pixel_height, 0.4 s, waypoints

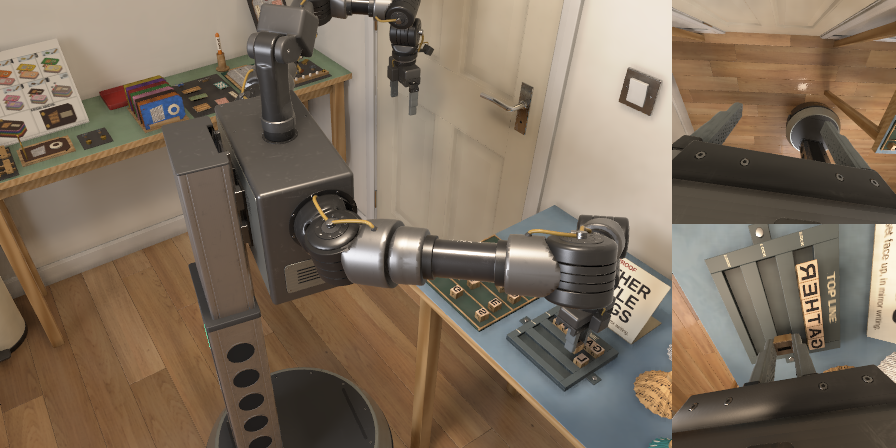R 460 1015 833, 0 100 -1, 85 0 53, 23. L 159 844 1587, 0 100 0, 36 0 -93, 110. Base. Camera 1070, -3 63 78, 100 4 0

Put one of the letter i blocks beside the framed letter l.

R573347034500500500477 L402100226 B500500501
